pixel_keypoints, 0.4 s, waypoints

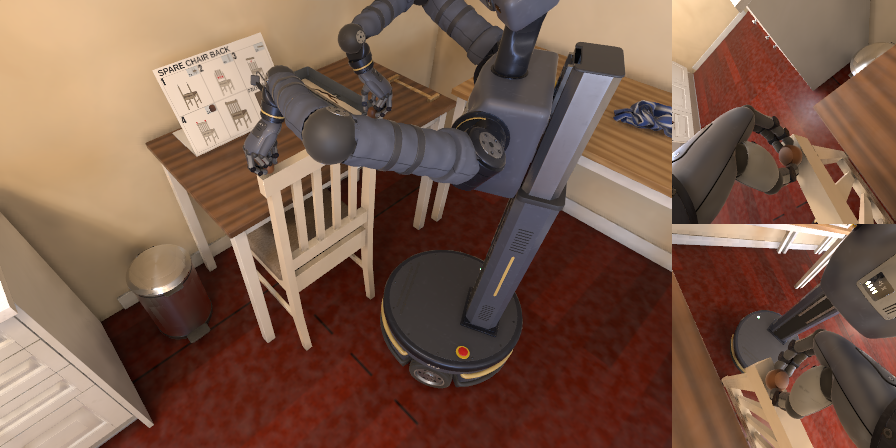R 111 -343 1215, -17 62 77, 95 32 -5, 22, tips 14 28 124, 24 65 125, 6 65 125, -10 42 56, -22 42 51. L -178 -155 1052, 18 57 80, 76 -60 26, 23, tips 15 -28 124, 24 -66 126, 6 -65 126, -10 -41 57, -22 -41 52. Base. Camera 1641, -2 -67 -74

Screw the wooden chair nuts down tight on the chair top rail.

R541279492534324506537333496t502517495i498492497m500491496r500500499l501499501 L414349515436408492426409510t502483495i499511497m500509496r500500500l500499499 B500500500
